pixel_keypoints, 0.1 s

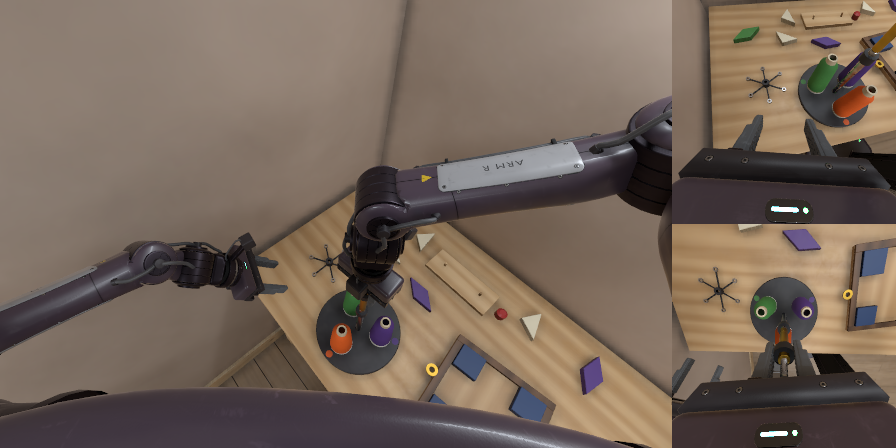R 58 141 622, 0 57 82, 73 57 -39, 25. L -140 124 737, 60 21 77, 41 75 -52, 59. Base. Camera 833, 0 -57 -82

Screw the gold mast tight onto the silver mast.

R533563498526598493530611504 L397569500445598500435556500 B500500500
